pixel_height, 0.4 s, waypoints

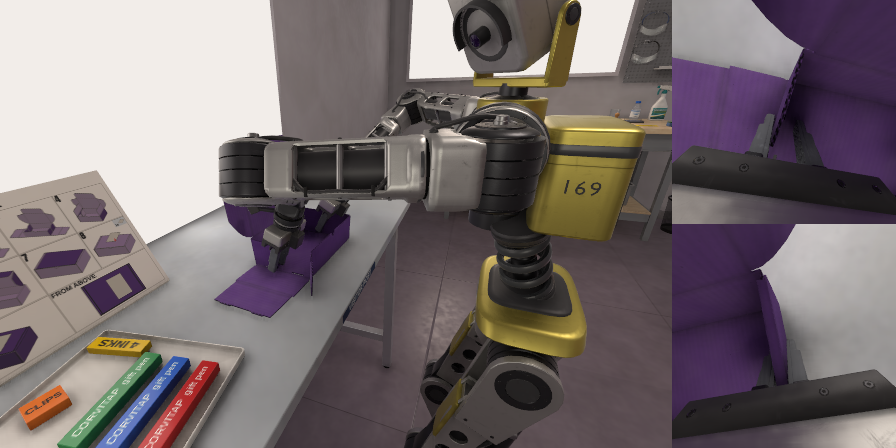R -60 412 931, -44 88 20, 42 1 91, 10. L -162 418 725, -31 94 14, 42 0 91, 28. Base. Camera 438, -1 40 92, 100 3 0

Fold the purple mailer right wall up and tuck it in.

R320230011502501503497 L276262020 B500500500
